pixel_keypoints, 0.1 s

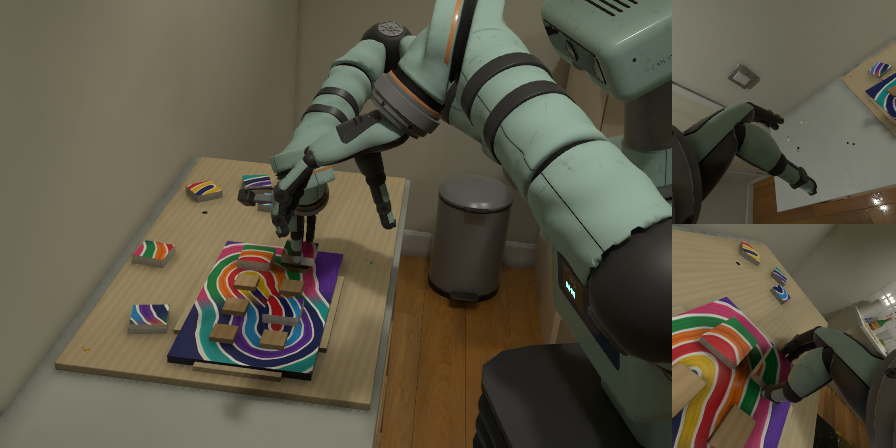R -55 37 1337, -5 89 46, 13 -45 88, 44, tips 13 9 104, 18 66 105, 3 66 105. L 0 -4 813, -5 89 46, 99 -2 15, 81, tips 13 10 103, 18 -89 104, 3 -90 105. Base. Camera 1565, 6 -89 -46

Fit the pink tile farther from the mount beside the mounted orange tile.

R466428500461545505466523496t502522497i500486497m500492498 L506310501 B500500500
